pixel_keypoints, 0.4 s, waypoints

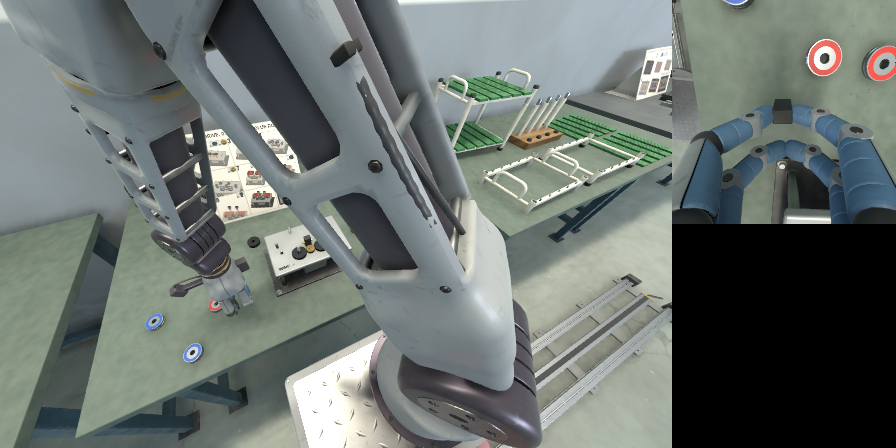R -236 181 548, -1 66 75, -51 -65 56, 12, tips 19 -15 146, 18 13 146, -18 7 142, -18 -4 142. Base. Head -24 48. Camera 593, 0 -67 -74

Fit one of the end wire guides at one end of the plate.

R402511495421559509415557483t500514494i500481492m500491496r500509496 B500500500 E499500
